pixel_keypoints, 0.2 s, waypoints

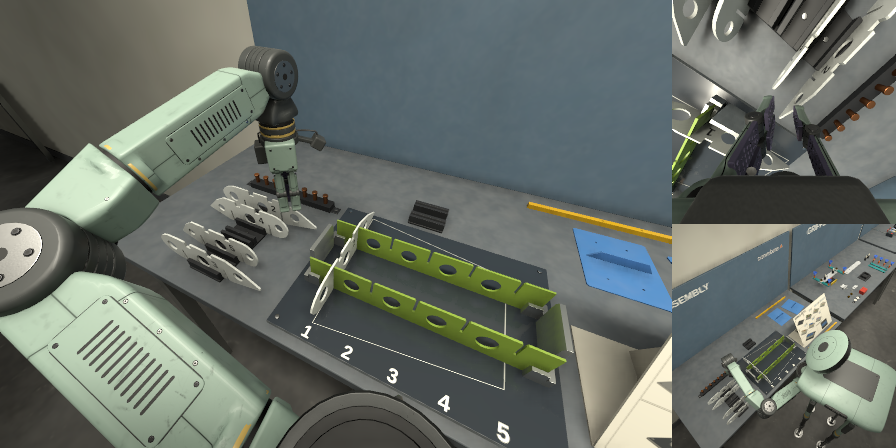R -103 -55 565, 1 73 68, -20 -67 72, 24. Base. Head 15 43. Camera 457, 0 -73 -69

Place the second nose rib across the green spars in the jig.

R436380528443463524445446524 B500500500
